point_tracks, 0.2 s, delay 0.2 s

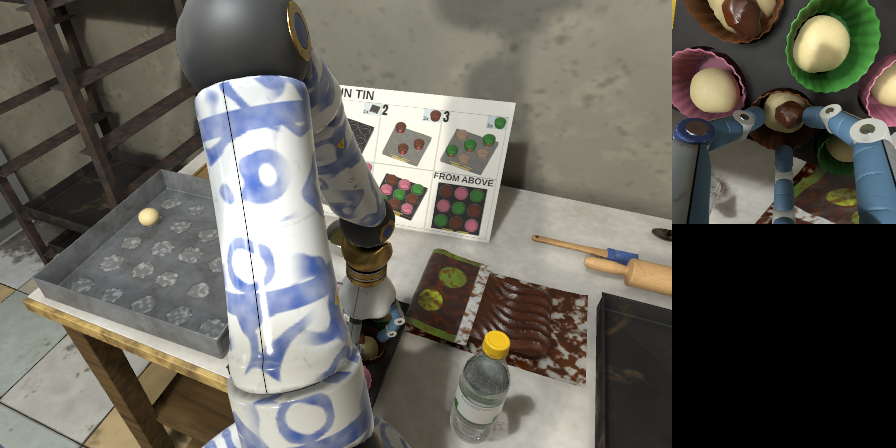R 49 188 787, 3 77 64, 44 -58 69, 39, tips 0 -28 147, 24 14 147, -23 14 146. Base. Camera 706, -3 -76 -64
0: (365.1, 286.1, 0.710)
1: (357.3, 348.4, 0.767)
2: (371.1, 322.2, 0.807)
3: (0.000, -0.028, 0.147)
4: (0.024, 0.014, 0.147)
5: (-0.023, 0.014, 0.146)
base: (0.000, 0.000, 0.000)

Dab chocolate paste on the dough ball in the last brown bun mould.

0: (365.8, 277.4, 0.722)
1: (360.1, 343.9, 0.770)
2: (375.6, 315.1, 0.817)
3: (0.000, -0.032, 0.147)
4: (0.027, 0.016, 0.146)
5: (-0.027, 0.016, 0.146)
